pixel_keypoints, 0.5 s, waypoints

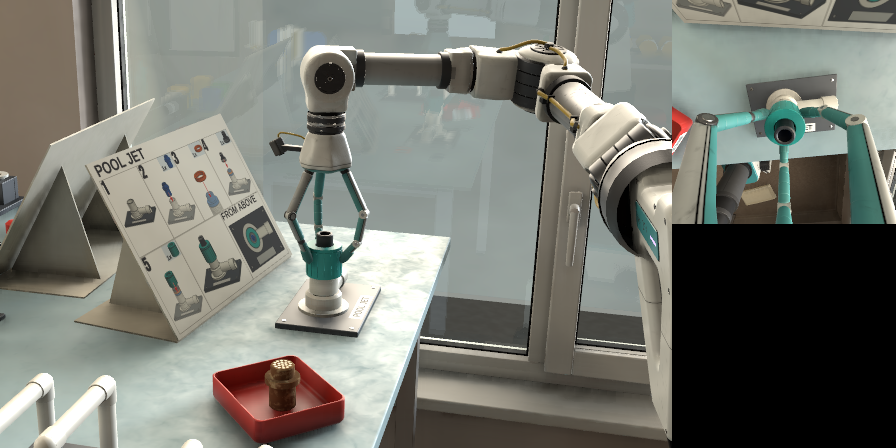R -20 48 1552, -2 95 31, 76 -19 62, 50, tips 0 -30 198, 28 17 199, -27 16 199. Base. Camera 638, 2 -95 -31

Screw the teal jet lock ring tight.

R488435501470543510503540491t500536487i452474478m546473479 B500500500
